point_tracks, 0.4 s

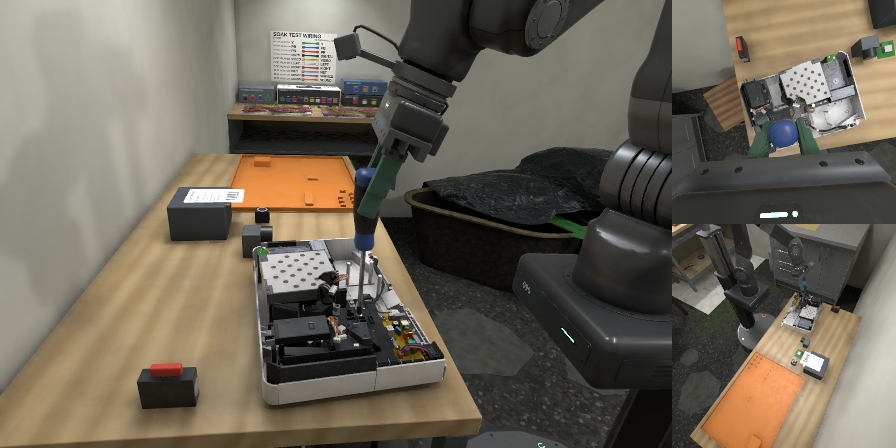R 38 -29 478, -37 85 38, -1 -41 91, 33. Camera 379, 5 -91 -41
0: (412.4, 100.9, 0.432)
1: (368.8, 207.0, 0.454)
2: (365.2, 190.7, 0.502)

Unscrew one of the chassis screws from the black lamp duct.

0: (400.9, 98.0, 0.431)
1: (369.3, 207.6, 0.456)
2: (365.8, 192.0, 0.502)
